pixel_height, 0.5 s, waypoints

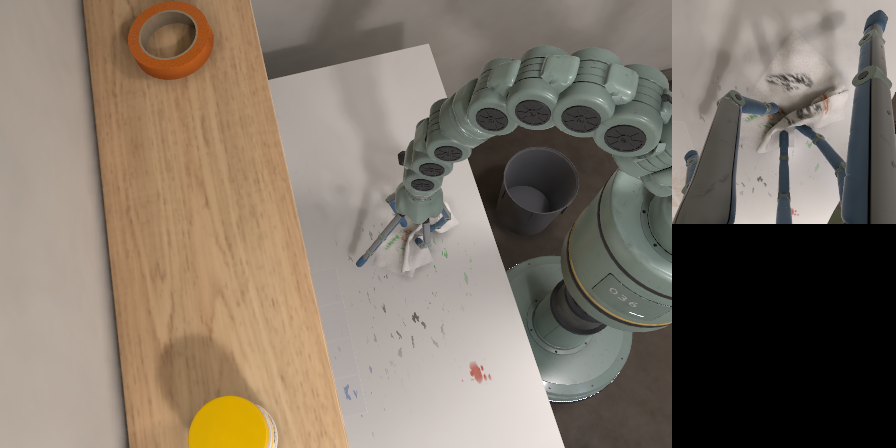R 87 1314 482, -2 100 -5, 80 -2 -60, 36, tips 0 -24 191, 136 -44 168, 14 20 191, -14 19 191, -136 -44 168. Camera 1341, -6 93 35, 100 6 0

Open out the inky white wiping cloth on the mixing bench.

R415217095500500500501t500500500i503499497m500500501r500500501l496498496
